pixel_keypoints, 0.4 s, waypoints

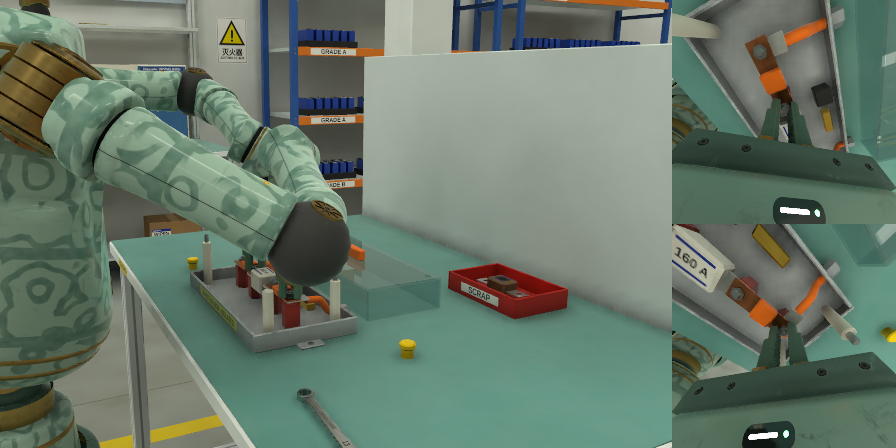R -71 102 1010, -1 98 22, 99 3 -12, 12. L -141 69 1145, 0 97 23, 99 3 -12, 12. Base. Camera 392, 0 -97 -22

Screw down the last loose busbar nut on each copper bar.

R454483500453592507458598494 L418457501421560495417556506 B500500500
